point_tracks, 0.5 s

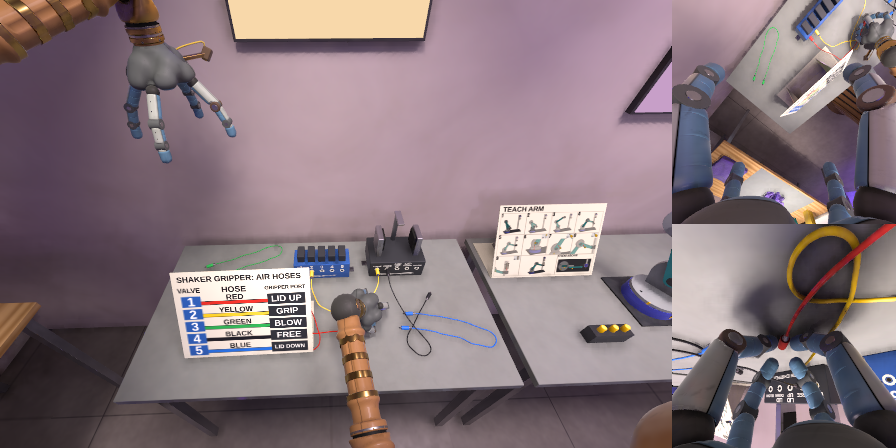R 129 311 1022, 36 28 89, -18 -91 36, 30, tips 0 -25 179, 25 0 179, 0 24 179, -25 0 179. L -360 -220 668, 0 72 69, 100 -2 3, 195, tips 0 110 179, 110 0 179, 0 -110 179, -110 0 179. Base. Camera 964, 0 -72 -70
0: (361.3, 308.5, 0.915)
1: (372.0, 316.0, 1.013)
2: (368.9, 301.9, 1.031)
3: (0.000, -0.025, 0.179)
4: (0.025, 0.000, 0.179)
5: (0.000, 0.024, 0.179)
6: (-0.025, 0.000, 0.179)
10: (161.3, 75.3, 0.585)
11: (228.8, 129.5, 0.671)
12: (136.5, 130.9, 0.665)
13: (0.000, 0.110, 0.179)
14: (0.110, 0.000, 0.179)
15: (0.000, -0.110, 0.179)
16: (-0.110, 0.000, 0.179)
base: (0.000, 0.000, 0.000)

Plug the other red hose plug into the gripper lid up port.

0: (360.9, 309.1, 0.919)
1: (371.7, 316.5, 1.017)
2: (368.6, 302.4, 1.035)
4: (0.024, 0.000, 0.179)
10: (161.2, 75.3, 0.584)
11: (228.7, 129.6, 0.670)
12: (136.4, 130.9, 0.664)
